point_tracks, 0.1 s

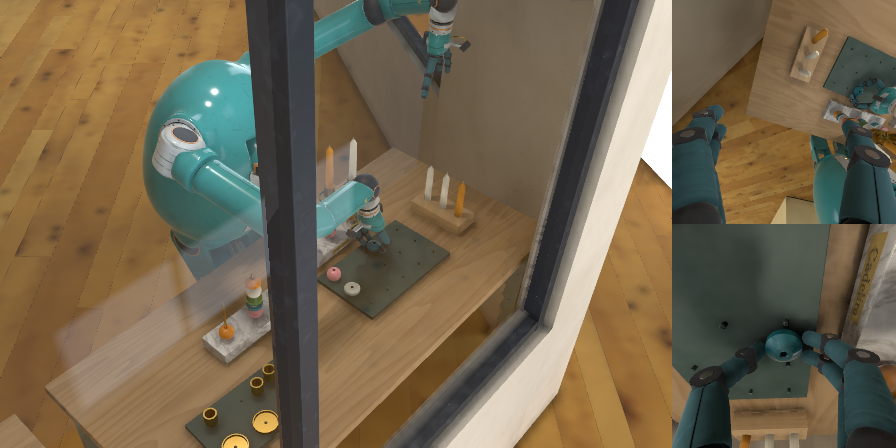R 106 56 2037, 14 63 76, -73 -46 51, 39, tips 0 -28 146, 12 28 147, -12 28 147. L 269 -393 2000, -1 75 66, -44 59 -67, 126, tips 0 75 145, 12 -74 147, -12 -74 147. Base. Camera 1432, 1 -75 -67
0: (368.7, 215.5, 1.945)
1: (381.2, 248.1, 2.022)
2: (365.1, 238.1, 2.052)
3: (0.000, -0.028, 0.146)
4: (0.012, 0.028, 0.147)
5: (-0.012, 0.028, 0.147)
10: (438.2, 38.5, 1.920)
11: (424.1, 91.4, 1.951)
12: (442.8, 66.6, 2.049)
13: (0.000, 0.075, 0.145)
14: (0.012, -0.074, 0.147)
15: (-0.012, -0.074, 0.147)
base: (0.000, 0.000, 0.000)

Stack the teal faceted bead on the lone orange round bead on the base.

0: (368.7, 215.5, 1.945)
1: (379.9, 247.3, 2.024)
2: (366.5, 239.0, 2.049)
3: (0.000, -0.022, 0.146)
4: (0.012, 0.023, 0.147)
5: (-0.012, 0.022, 0.147)
